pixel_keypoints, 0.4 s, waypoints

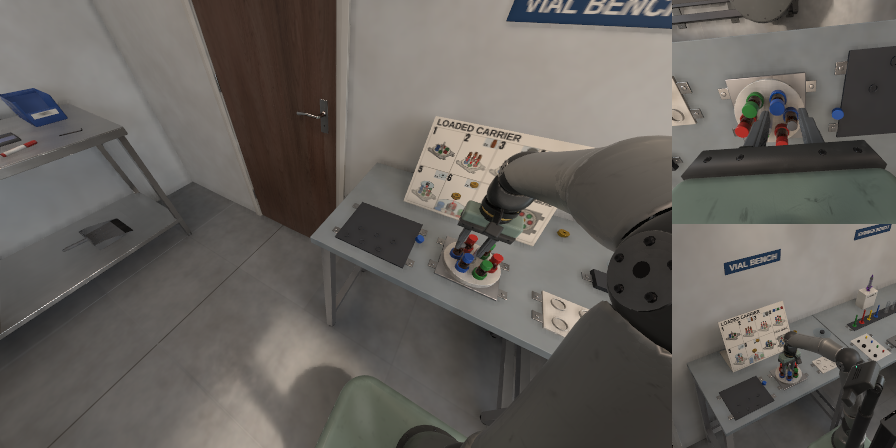R 341 60 570, -1 68 73, -86 -38 35, 40. Base. Camera 557, 0 -69 -72

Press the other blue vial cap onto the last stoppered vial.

R631462594613514600595499581 B500500500
